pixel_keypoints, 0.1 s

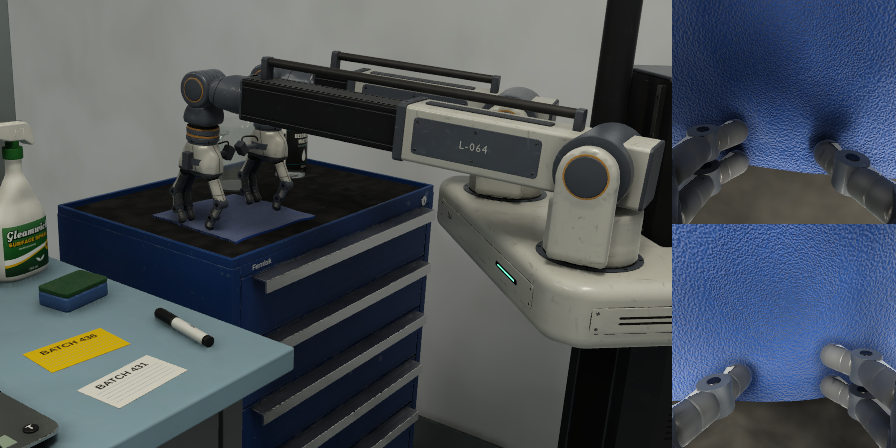R -143 -50 1683, -7 95 31, -78 -24 57, 46, tips 0 -31 145, 12 32 147, -12 32 147. L -255 -11 1543, -10 94 33, 78 28 -56, 43, tips 0 29 144, 12 -32 147, -12 -32 147. Camera 482, 4 -95 -30

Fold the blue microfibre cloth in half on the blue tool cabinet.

R436380496447473495420461497t500497501i500500500m500500500 L369403498381504495356490498t500505502i500500499m500500499
